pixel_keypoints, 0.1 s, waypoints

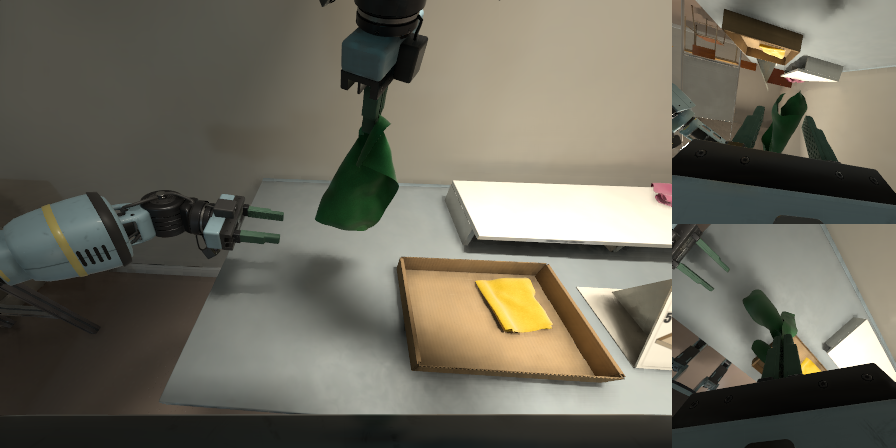R 53 -152 355, 0 49 87, 50 -75 42, 2. L -125 6 496, 98 12 17, -3 -71 70, 54. Base. Head 0 46. Camera 578, 0 -70 -72

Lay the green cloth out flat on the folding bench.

R550199498531354496538339501 L382488505444482504439519505 B500500500 E498501
